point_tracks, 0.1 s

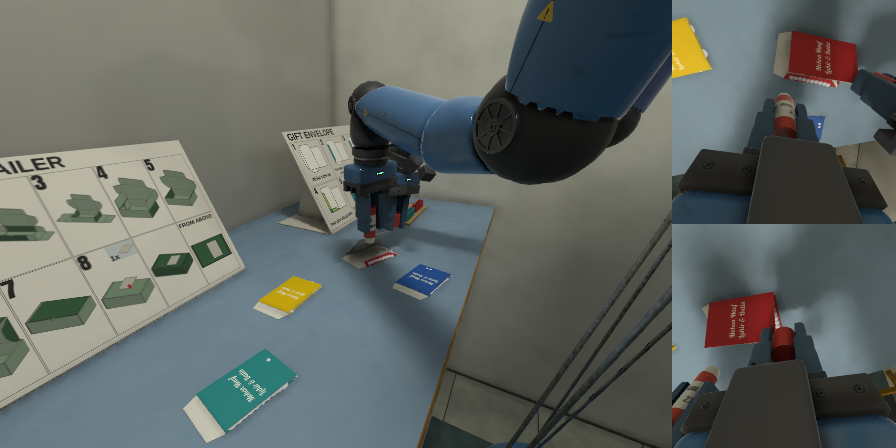R 136 -2 721, -6 95 30, 80 -13 58, 26. L 69 0 613, 4 92 39, 81 -26 53, 24. Base. Camera 321, -2 -94 -35
0: (399.0, 171.3, 0.685)
1: (385.7, 223.6, 0.708)
2: (399.3, 221.1, 0.735)
10: (369.8, 163.2, 0.567)
11: (377.4, 220.1, 0.625)
12: (361.0, 225.7, 0.601)
base: (0.000, 0.000, 0.000)

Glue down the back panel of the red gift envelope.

0: (400.7, 176.4, 0.679)
1: (392.6, 228.1, 0.711)
2: (398.5, 226.6, 0.722)
10: (355.9, 155.4, 0.539)
11: (360.7, 217.5, 0.589)
12: (352.7, 220.1, 0.579)
